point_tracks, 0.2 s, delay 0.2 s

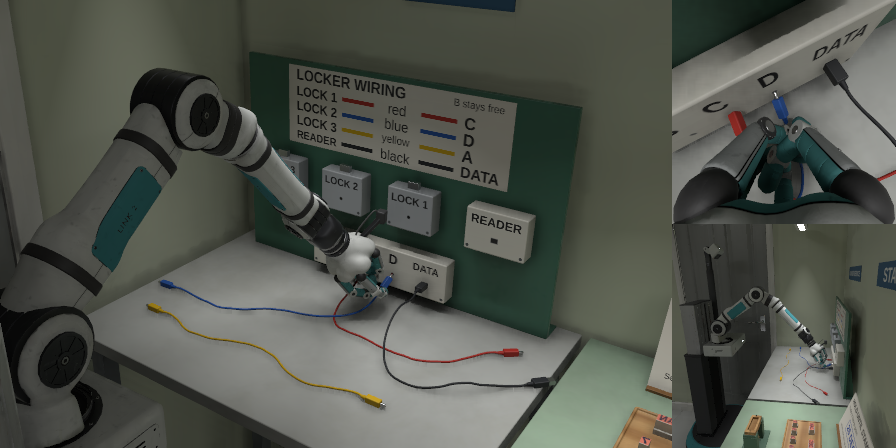R 87 119 1531, 56 54 63, -28 84 -46, 22, tips 0 19 121, -21 6 82, 11 16 147, -11 15 147, 11 13 100. Base. Camera 788, 1 -91 -41
0: (345.3, 251.5, 1.455)
1: (381.0, 272.9, 1.540)
2: (375.6, 291.2, 1.521)
3: (0.000, 0.019, 0.121)
4: (-0.021, 0.006, 0.082)
5: (0.011, 0.016, 0.147)
6: (-0.011, 0.015, 0.147)
7: (0.011, 0.013, 0.100)
base: (0.000, 0.000, 0.000)

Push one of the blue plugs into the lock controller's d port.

0: (345.3, 251.5, 1.455)
1: (380.5, 274.6, 1.539)
2: (376.1, 289.5, 1.523)
3: (0.000, 0.027, 0.109)
4: (-0.020, 0.006, 0.092)
5: (0.004, 0.006, 0.145)
6: (-0.005, 0.007, 0.146)
7: (0.018, 0.009, 0.094)
